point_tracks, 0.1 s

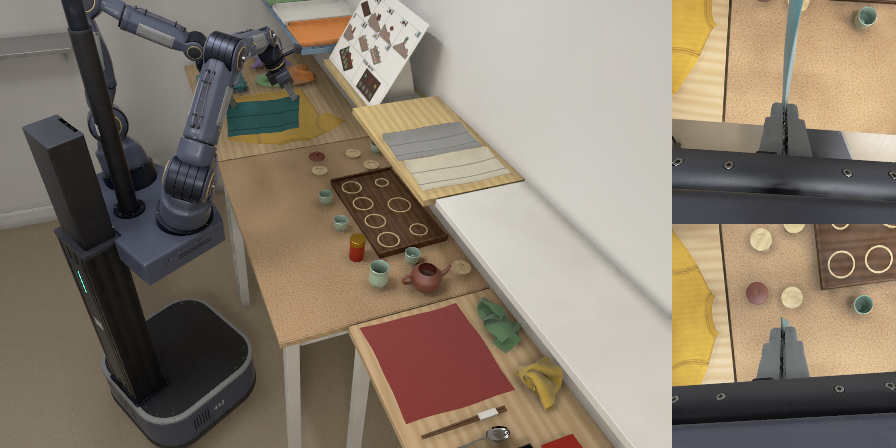R -146 -434 1826, 37 60 71, 34 62 -70, 2. L -340 -398 1775, 36 60 71, 34 62 -70, 2. Base. Camera 1993, 3 -76 -65
0: (276.2, 66.2, 1.741)
1: (290.9, 93.4, 1.833)
2: (292.8, 96.4, 1.818)
10: (212.7, 72.8, 1.690)
11: (232.5, 103.5, 1.768)
12: (231.1, 100.4, 1.783)
base: (0.000, 0.000, 0.000)

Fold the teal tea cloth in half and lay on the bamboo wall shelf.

0: (276.2, 66.1, 1.740)
1: (291.1, 93.4, 1.833)
2: (292.7, 96.1, 1.818)
10: (212.7, 72.7, 1.690)
11: (232.5, 103.3, 1.768)
12: (231.2, 100.4, 1.782)
